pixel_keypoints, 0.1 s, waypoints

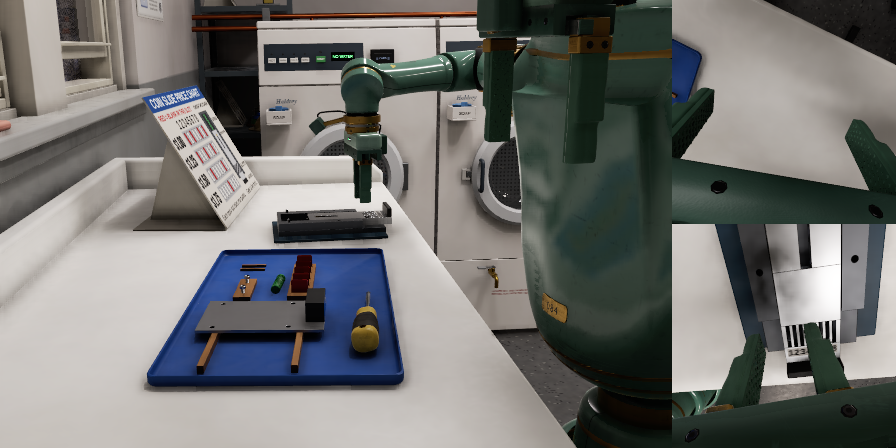R 51 -57 1331, 2 97 25, -20 -24 95, 34. L 152 -68 531, 1 97 25, 25 24 -94, 110. Base. Camera 355, -2 -97 -25

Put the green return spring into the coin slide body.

R508367443515469447502462441 L705131499 B500500500
